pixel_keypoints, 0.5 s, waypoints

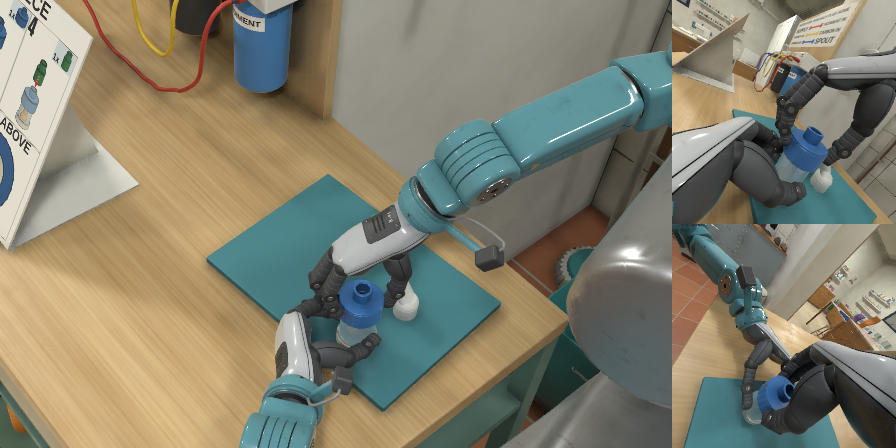R 27 87 1143, -7 66 74, -98 8 -17, 44, tips 14 15 124, 21 73 125, 4 74 125. L 21 117 1181, 71 -16 68, 61 62 -49, 37, tips 16 -19 124, 22 -70 125, 4 -72 125. Base. Camera 993, 8 -66 -74

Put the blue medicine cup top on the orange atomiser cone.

R533516505543617504502623506t501515498i500491498m500495499 L440686500528667503506630497t500491499i500505499m500504499 B500500500
